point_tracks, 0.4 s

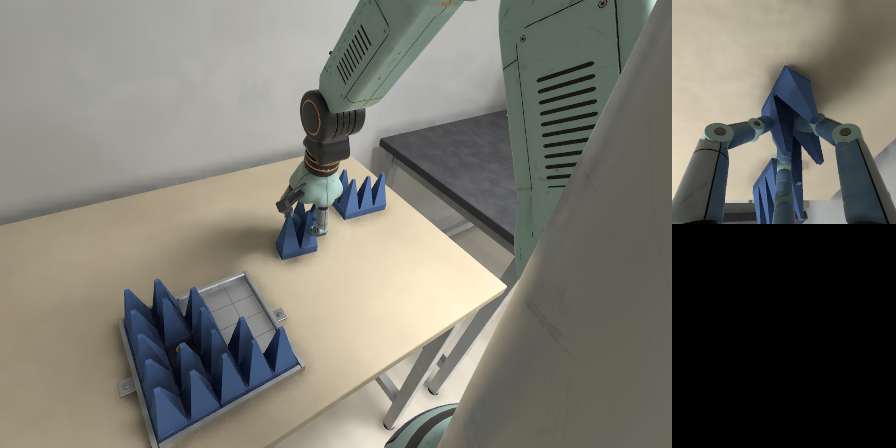R -56 -6 708, -20 62 76, -41 -76 51, 30, tips 0 -23 146, 20 12 146, -20 12 146. Base. Camera 538, 13 -74 -65
0: (316.9, 177.0, 0.617)
1: (311.8, 229.7, 0.695)
2: (302.7, 211.0, 0.720)
3: (0.000, -0.023, 0.146)
4: (0.020, 0.012, 0.146)
5: (-0.020, 0.012, 0.146)
base: (0.000, 0.000, 0.000)

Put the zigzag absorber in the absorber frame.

0: (316.8, 178.1, 0.618)
1: (311.1, 229.1, 0.698)
2: (303.3, 213.1, 0.720)
3: (0.000, -0.019, 0.146)
4: (0.017, 0.010, 0.146)
5: (-0.016, 0.010, 0.146)
